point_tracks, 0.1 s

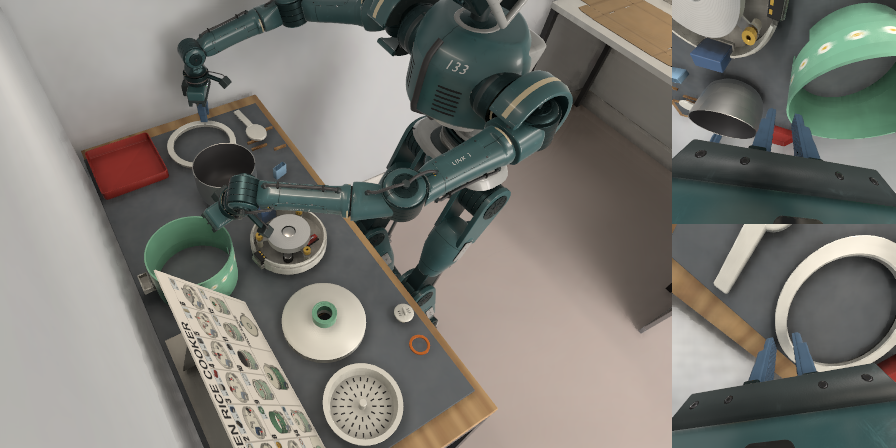R -394 -329 1475, -5 61 79, 2 80 -61, 24. L -261 -15 1121, -42 21 89, -70 55 -46, 24. Base. Camera 1046, 5 -61 -79
0: (196.5, 80.0, 1.380)
1: (204.6, 108.7, 1.489)
2: (202.5, 118.3, 1.462)
10: (232.6, 203.8, 1.015)
11: (212.6, 221.8, 1.111)
12: (228.1, 211.4, 1.131)
base: (0.000, 0.000, 0.000)

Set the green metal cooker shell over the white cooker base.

0: (196.7, 81.2, 1.387)
1: (204.6, 109.6, 1.496)
2: (202.5, 119.2, 1.469)
10: (232.6, 204.0, 1.014)
11: (212.6, 221.9, 1.111)
12: (228.1, 211.5, 1.131)
